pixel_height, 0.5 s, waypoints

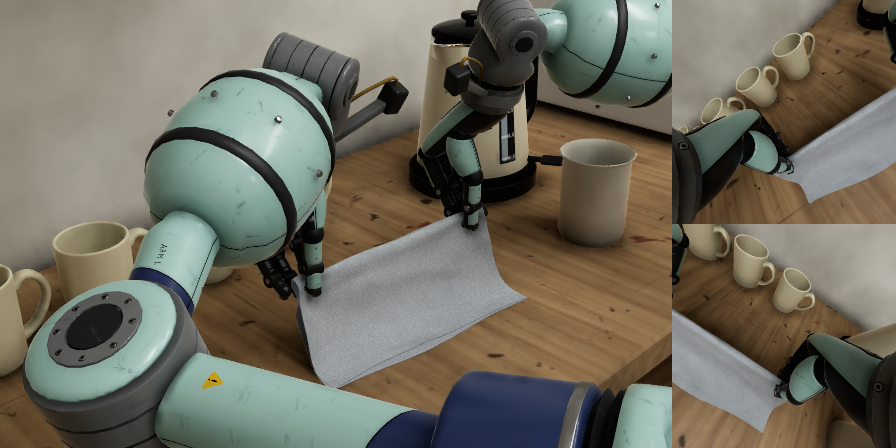R 123 429 865, 18 95 -24, -58 30 76, 0, tips 15 38 125, 22 50 126, 3 47 126, -12 47 122. L -45 427 739, 17 96 -23, 58 -29 -76, 0, tips 15 -38 126, 21 -50 126, 3 -48 126, -12 -47 122. Camera 514, -2 45 89, 100 4 0

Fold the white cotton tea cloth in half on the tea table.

R433242035485500489500t501513496i499492497m501496498r500500500 L282302037485500489500t502481494i499508497m501505498r500500500
